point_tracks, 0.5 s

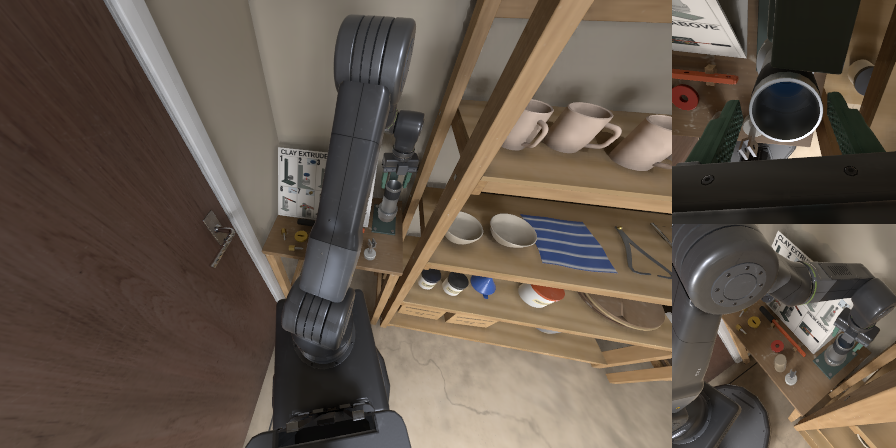R 215 -147 829, -1 63 77, 100 -1 2, 69. Camera 794, 0 -63 -78
0: (400.6, 155.2, 0.736)
1: (381.1, 183.3, 0.828)
2: (404.9, 183.2, 0.830)

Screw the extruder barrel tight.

0: (400.8, 155.2, 0.735)
1: (385.6, 188.8, 0.809)
2: (400.4, 178.0, 0.848)
